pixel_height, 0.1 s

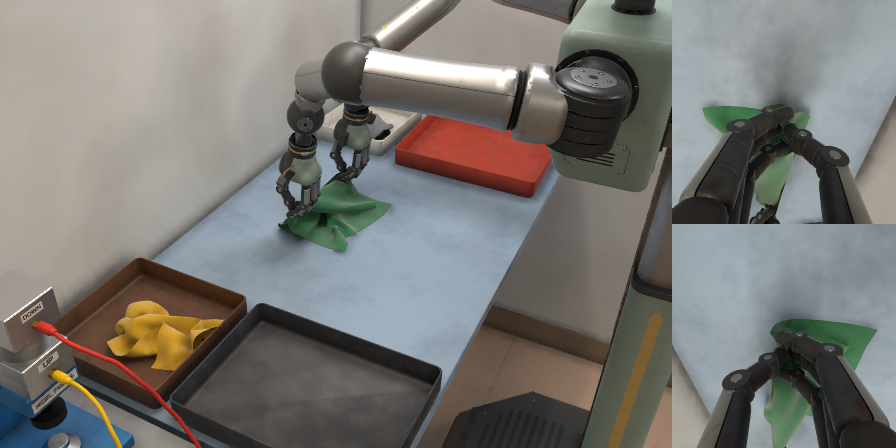R 26 862 1489, -12 99 7, 87 14 -47, 0, tips 0 -5 146, 23 -1 144, 0 11 149, -23 -4 144. L -89 847 1304, -12 99 7, -87 -14 47, 1, tips 0 8 146, 23 2 145, 0 -10 149, -23 1 145. Base. Camera 933, 0 56 83, 100 0 0

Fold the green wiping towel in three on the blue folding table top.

R344171069501500501501t500512494i500500500m500487495r500499499 L294208082501500502499t500488495i500501500m500511496r500501500 B500500500
